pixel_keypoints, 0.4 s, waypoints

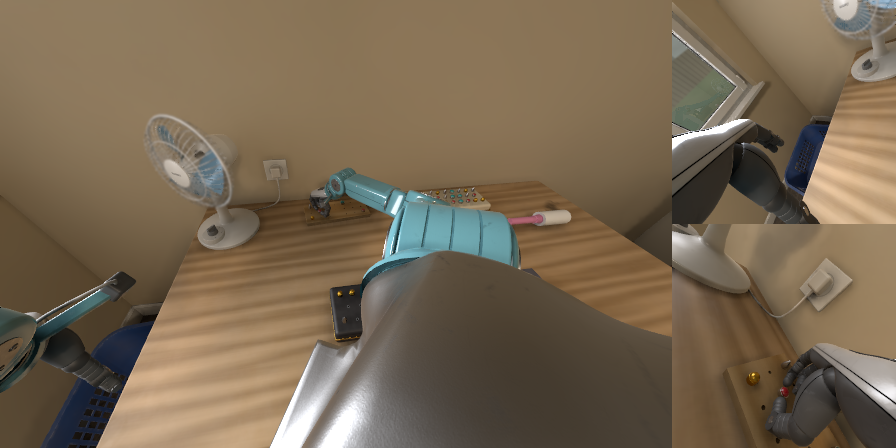R -62 -43 876, -4 71 70, -64 -55 53, 10, tips 17 30 106, 18 65 108, 6 44 74. L -335 184 298, 0 75 67, 93 25 -28, 96, tips 15 12 123, 21 -106 124, 4 -106 125. Base. Head -68 42. Camera 561, 0 -75 -67

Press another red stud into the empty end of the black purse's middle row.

R483444501484484504482480497t500504501i500491500m500500500 L156644500275735500222680500 B500500500 E501500
